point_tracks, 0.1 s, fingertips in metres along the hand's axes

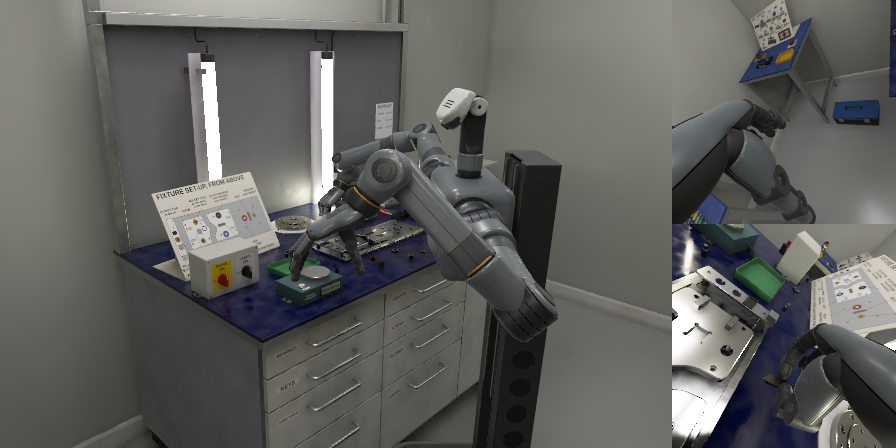R -21 -4 2106, -3 95 32, -75 19 -63, 0, tips 17 35 108, 25 54 109, 6 45 63, -14 43 57. L -14 84 1028, 0 95 32, 100 1 -1, 96, tips 17 13 122, 29 -106 123, 6 -107 125, -18 -107 121. Base. Camera 733, 0 -95 -32
0: (330.3, 192.0, 2.067)
1: (331.6, 221.5, 2.112)
2: (327.7, 222.5, 2.099)
3 thumb: (0.017, 0.035, 0.108)
4 index: (0.025, 0.054, 0.109)
5 middle: (0.006, 0.045, 0.063)
6 ring: (-0.014, 0.043, 0.057)
10: (327.7, 206.7, 0.990)
11: (358.5, 268.0, 1.028)
12: (296.9, 267.5, 1.029)
13 thumb: (0.017, 0.013, 0.122)
14 index: (0.029, -0.106, 0.123)
15 middle: (0.006, -0.107, 0.125)
16 ring: (-0.018, -0.107, 0.121)
base: (0.000, 0.000, 0.000)

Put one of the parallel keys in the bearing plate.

0: (334.6, 192.0, 2.064)
1: (335.7, 221.5, 2.110)
2: (332.4, 222.7, 2.095)
3 thumb: (0.018, 0.043, 0.104)
4 index: (0.024, 0.047, 0.105)
5 middle: (0.006, 0.045, 0.064)
6 ring: (-0.013, 0.043, 0.057)
10: (327.6, 206.7, 0.990)
11: (358.4, 268.1, 1.027)
12: (296.8, 267.6, 1.029)
